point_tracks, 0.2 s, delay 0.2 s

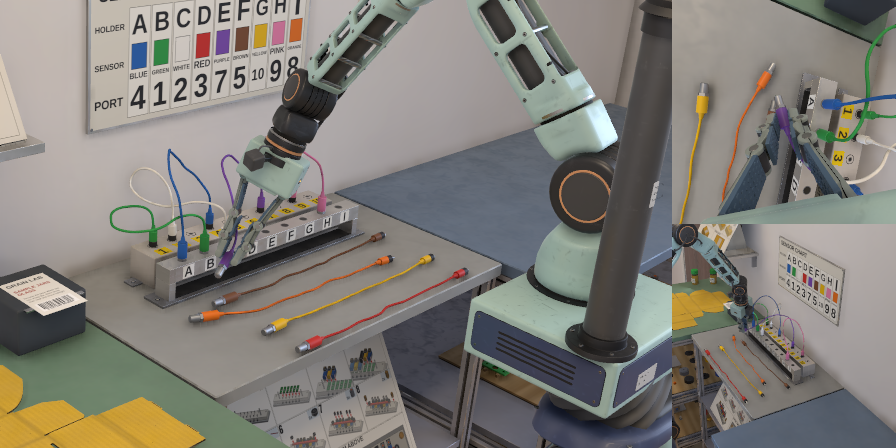R -167 40 1799, -45 85 25, -88 -48 5, 15. Base. Camera 855, 9 -92 -39
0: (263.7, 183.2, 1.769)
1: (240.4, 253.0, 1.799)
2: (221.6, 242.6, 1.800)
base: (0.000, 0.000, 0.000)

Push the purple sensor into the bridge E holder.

0: (284.1, 165.0, 1.761)
1: (257.5, 225.2, 1.819)
2: (246.3, 220.6, 1.814)
